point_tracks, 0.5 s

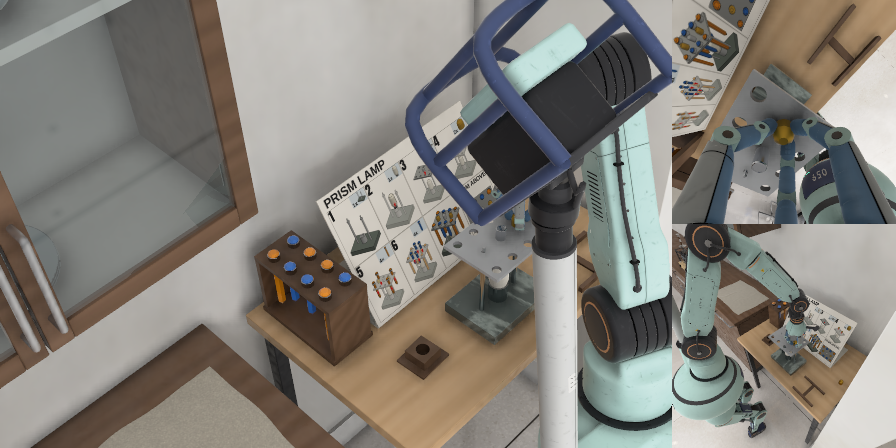R 351 -13 1775, 8 72 69, 76 41 -51, 18, tips 0 -18 147, 14 8 147, -11 12 146. Base. Camera 2231, -9 -71 -70
0: (520.7, 169.3, 1.692)
1: (508.9, 212.4, 1.785)
2: (525.6, 220.3, 1.766)
3: (0.000, -0.018, 0.147)
4: (0.014, 0.008, 0.147)
5: (-0.011, 0.012, 0.146)
base: (0.000, 0.000, 0.000)

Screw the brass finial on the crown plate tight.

0: (520.1, 168.8, 1.692)
1: (512.4, 213.0, 1.782)
2: (520.8, 218.6, 1.769)
3: (0.001, 0.000, 0.138)
4: (-0.007, 0.003, 0.136)
5: (0.001, -0.011, 0.133)
